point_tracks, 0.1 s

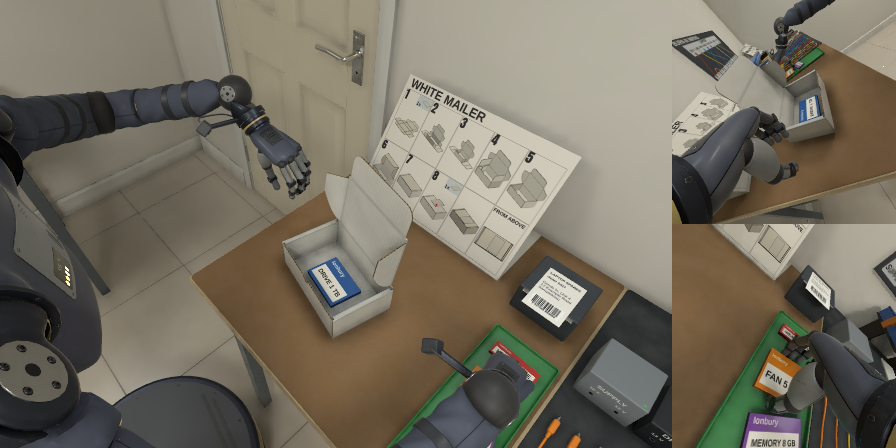R 262 294 746, -1 66 75, 72 -52 47, 70, tips 15 3 124, 21 87 125, 4 90 125, -13 90 121, -28 84 109. L -112 -78 921, 15 76 64, -75 -34 57, 40, tips 15 -19 125, 21 -74 125, 4 -74 125, -13 -75 122, -27 -77 109. Base. Camera 1569, 1 -67 -75
0: (503.0, 360.3, 0.656)
1: (467.9, 406.8, 0.724)
2: (496.0, 371.0, 0.767)
3: (0.015, 0.003, 0.124)
4: (0.021, 0.087, 0.125)
5: (0.004, 0.090, 0.125)
6: (-0.013, 0.090, 0.121)
7: (-0.028, 0.084, 0.109)
10: (270.2, 139.2, 0.845)
11: (274.8, 183.5, 0.938)
12: (293.2, 191.4, 0.904)
13: (0.015, -0.019, 0.125)
14: (0.021, -0.074, 0.125)
15: (0.004, -0.074, 0.125)
16: (-0.013, -0.075, 0.122)
17: (-0.027, -0.077, 0.109)
base: (0.000, 0.000, 0.000)

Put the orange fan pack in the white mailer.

0: (503.0, 360.6, 0.657)
1: (470.7, 403.4, 0.730)
2: (492.9, 375.0, 0.764)
3: (0.015, 0.009, 0.125)
4: (0.021, 0.081, 0.126)
5: (0.004, 0.085, 0.126)
6: (-0.013, 0.085, 0.121)
7: (-0.028, 0.079, 0.109)
10: (270.6, 139.2, 0.845)
11: (275.1, 183.6, 0.938)
12: (293.5, 191.4, 0.904)
13: (0.015, -0.019, 0.124)
16: (-0.013, -0.076, 0.122)
17: (-0.028, -0.077, 0.109)
